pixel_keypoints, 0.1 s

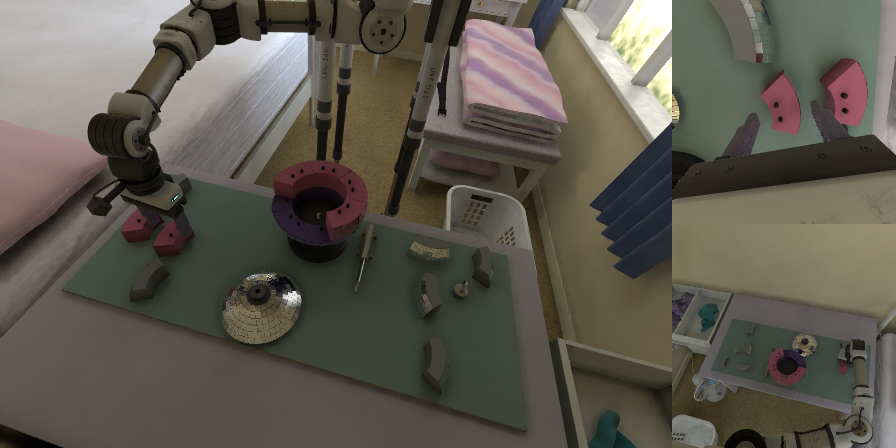R -357 3 668, -6 64 77, -94 -30 17, 72. Base. Camera 604, 7 -64 -76

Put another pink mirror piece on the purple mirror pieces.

R314449520352517518319498516 B500500500
